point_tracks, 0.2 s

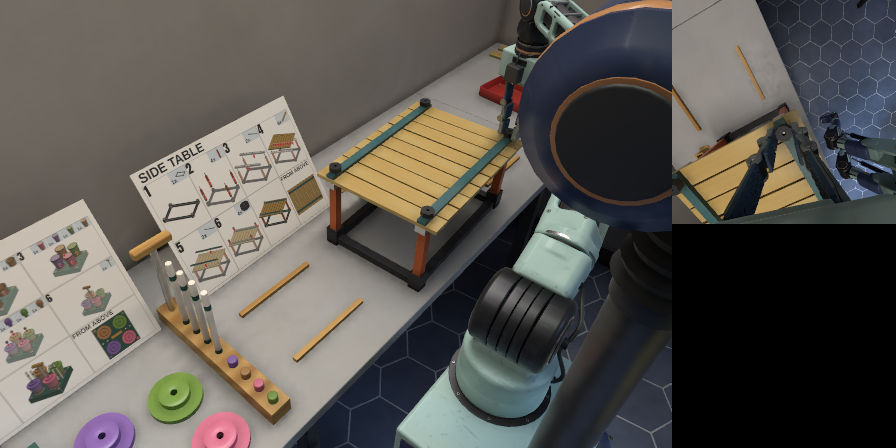R 403 -222 1214, 0 74 67, 61 53 -59, 25. Base. Camera 880, 0 -74 -67
0: (522.1, 78.4, 1.134)
1: (502.1, 122.6, 1.227)
2: (517.9, 130.8, 1.201)
base: (0.000, 0.000, 0.000)

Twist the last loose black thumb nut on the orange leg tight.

0: (521.6, 78.8, 1.134)
1: (507.5, 124.8, 1.222)
2: (511.3, 129.3, 1.207)
